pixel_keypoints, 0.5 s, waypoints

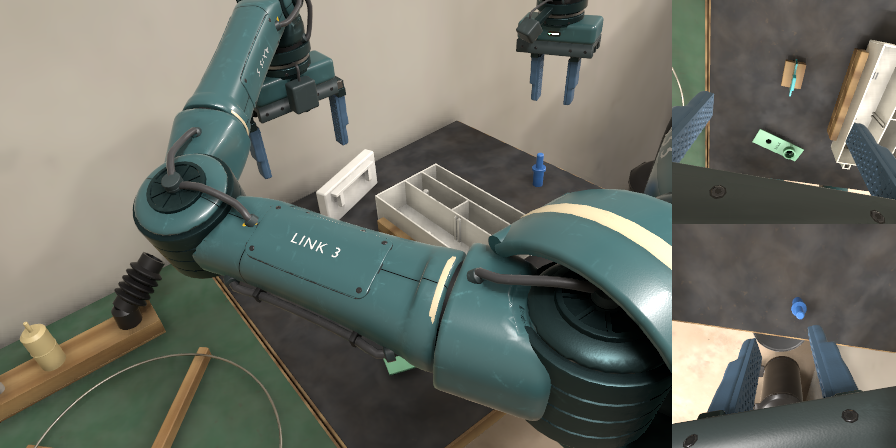R 348 -210 883, 15 77 62, -82 -25 51, 40. L -44 -100 750, 15 77 62, 85 -42 32, 110. Base. Camera 640, -15 -77 -62

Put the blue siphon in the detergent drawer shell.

R712269602720374589692357598 L449266500 B500500500
